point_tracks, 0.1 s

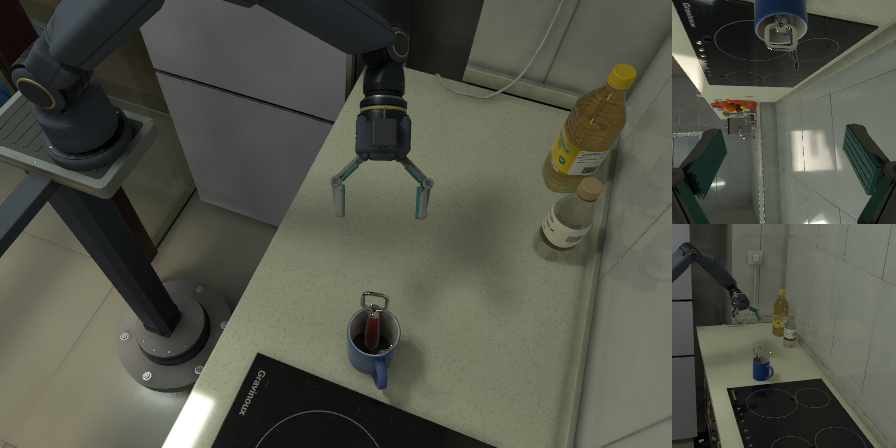R 60 -7 724, -3 100 2, 100 3 -3, 96. Camera 1656, 1 -54 -84
0: (381.8, 128.2, 0.722)
1: (336.2, 216.4, 0.726)
2: (422.6, 218.8, 0.723)

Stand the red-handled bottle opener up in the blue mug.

done
